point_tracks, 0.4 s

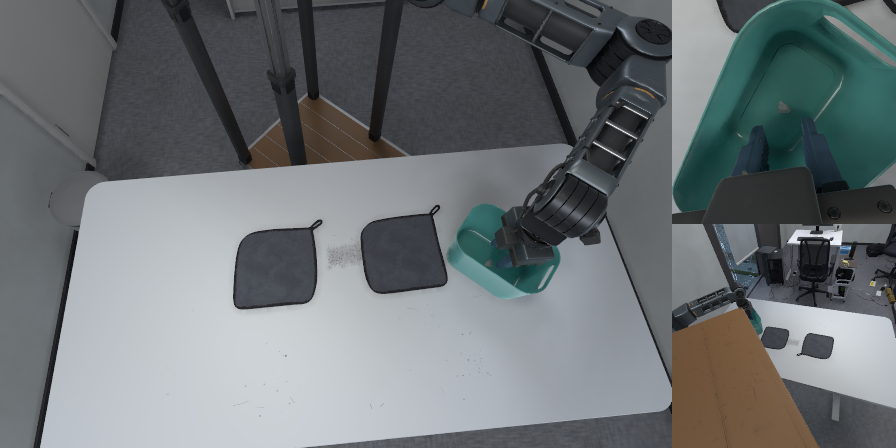R 330 57 720, 1 36 93, -6 -93 36, 34. Camera 777, -1 -37 -93
0: (531.7, 230.8, 0.608)
1: (504.9, 265.0, 0.710)
2: (498.6, 238.8, 0.730)

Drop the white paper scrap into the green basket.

0: (542.0, 223.8, 0.578)
1: (512.4, 260.7, 0.680)
2: (505.6, 233.3, 0.700)
